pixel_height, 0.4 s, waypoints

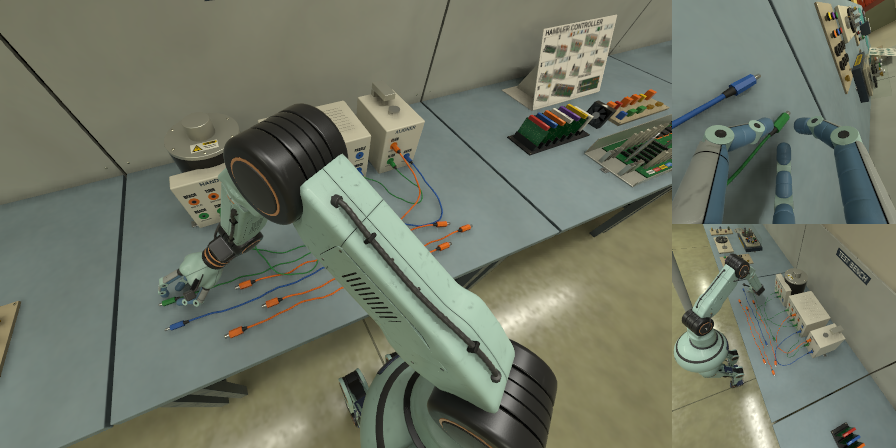R -399 634 232, -75 57 -33, -62 -41 67, 28, tips 0 -22 146, 19 11 146, -19 11 146. Base. Head -22 55. Camera 670, 0 82 57, 100 0 0

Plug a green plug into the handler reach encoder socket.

R168298024501504500501t500500500i500500500m500500501 B500500500
